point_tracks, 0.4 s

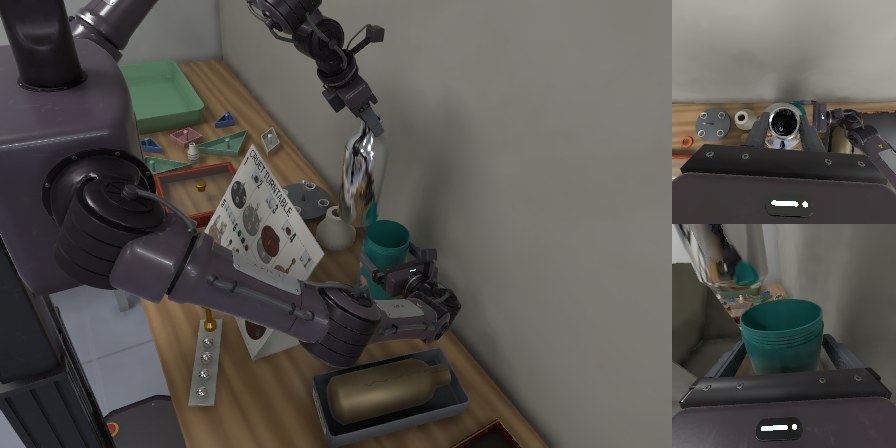R 117 66 1124, -40 -48 78, 92 -20 35, 110. L 67 -193 947, 46 51 73, 39 62 -68, 41. Base. Camera 1697, 8 -76 -64
0: (414.5, 282.5, 1.030)
1: (361.0, 258.6, 1.102)
2: (411.5, 246.1, 1.147)
10: (341.8, 76.2, 0.860)
11: (377.3, 129.8, 0.926)
12: (363.3, 114.3, 0.968)
base: (0.000, 0.000, 0.000)

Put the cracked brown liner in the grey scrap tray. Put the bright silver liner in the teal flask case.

0: (409.7, 280.7, 1.048)
1: (357.4, 257.2, 1.120)
2: (407.4, 245.0, 1.165)
10: (341.5, 75.7, 0.859)
11: (375.9, 128.0, 0.928)
12: (364.2, 115.0, 0.963)
